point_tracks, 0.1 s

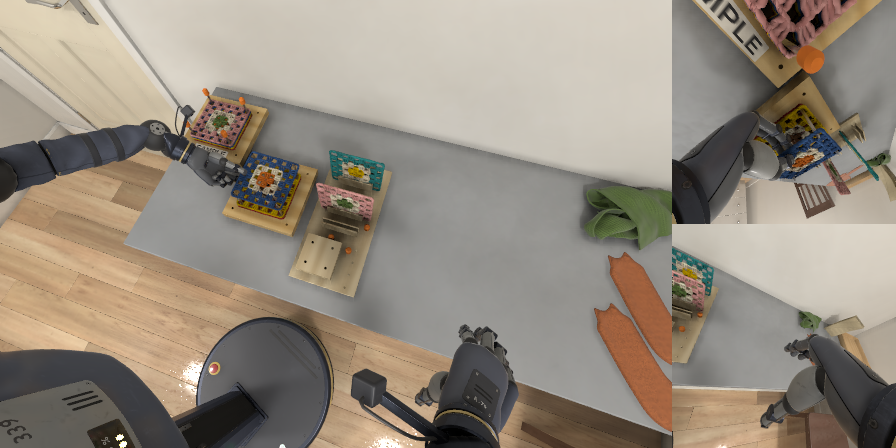R 158 202 436, 5 35 93, 67 -71 23, 96, tips 15 -12 123, 21 106 124, 4 106 125, -13 107 122, -28 104 102. L -248 -136 818, 95 30 -13, -2 -33 -94, 1, tips 15 -37 124, 24 -53 125, 5 -53 125, -10 -43 56, -22 -42 51. Base. Camera 794, -5 -35 -93
0: (478.2, 372.9, 0.324)
1: (421.0, 397.8, 0.422)
2: (468.2, 331.9, 0.449)
3: (0.015, -0.012, 0.123)
4: (0.021, 0.106, 0.124)
5: (0.004, 0.106, 0.125)
6: (-0.013, 0.107, 0.122)
7: (-0.028, 0.104, 0.102)
10: (203.1, 160.2, 0.833)
11: (241.7, 170.3, 0.807)
12: (244.1, 174.2, 0.828)
13: (0.015, -0.037, 0.124)
14: (0.024, -0.053, 0.125)
15: (0.005, -0.053, 0.125)
16: (-0.010, -0.043, 0.056)
17: (-0.022, -0.042, 0.051)
base: (0.000, 0.000, 0.000)

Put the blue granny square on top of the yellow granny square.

0: (478.2, 373.6, 0.324)
1: (421.0, 398.4, 0.422)
2: (468.2, 332.4, 0.449)
10: (203.2, 160.3, 0.829)
11: (244.3, 174.2, 0.823)
12: (245.4, 177.3, 0.842)
13: (0.015, -0.036, 0.124)
14: (0.024, -0.054, 0.125)
15: (0.005, -0.054, 0.125)
16: (-0.010, -0.044, 0.055)
